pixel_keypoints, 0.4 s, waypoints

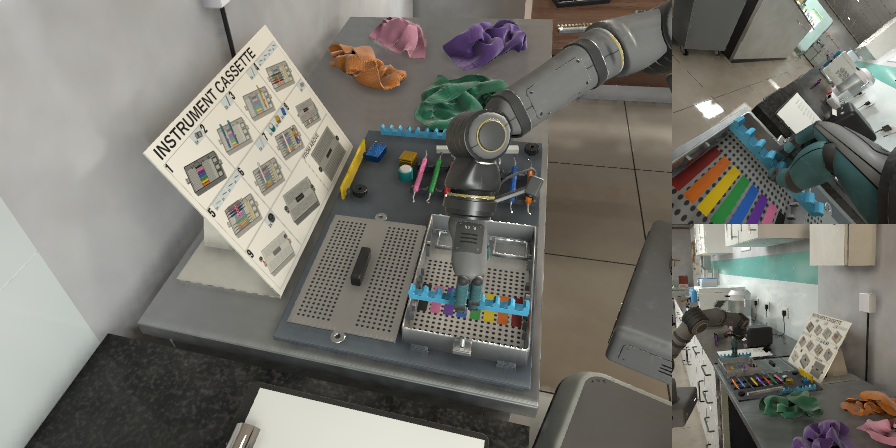R 180 100 719, 11 73 67, -29 67 -69, 7, tips 13 30 104, 18 49 105, 4 50 105. Base. Camera 642, -11 -74 -67

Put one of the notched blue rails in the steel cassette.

R638523511633608506632625513t500517494i499489495m500494498 B500500500
